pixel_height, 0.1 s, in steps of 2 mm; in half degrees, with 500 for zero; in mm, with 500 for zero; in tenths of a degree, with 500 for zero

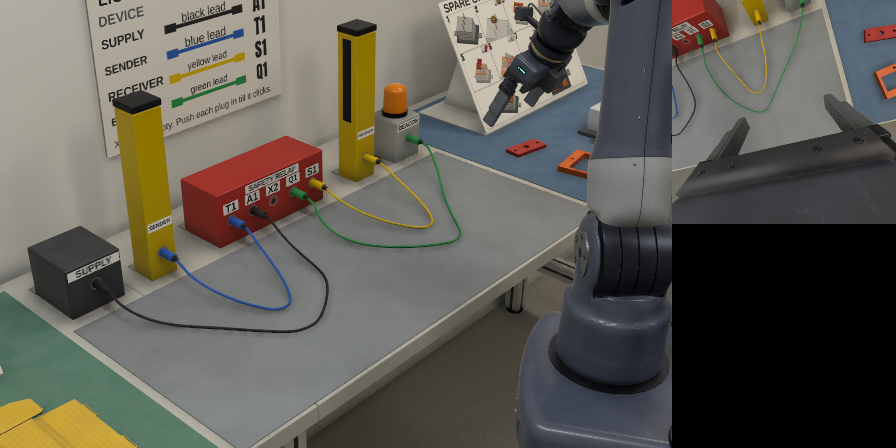R 296 630 1528, -33 89 31, 69 0 72, 110. Base. Camera 1660, 0 49 87, 100 1 0

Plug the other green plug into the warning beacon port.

done
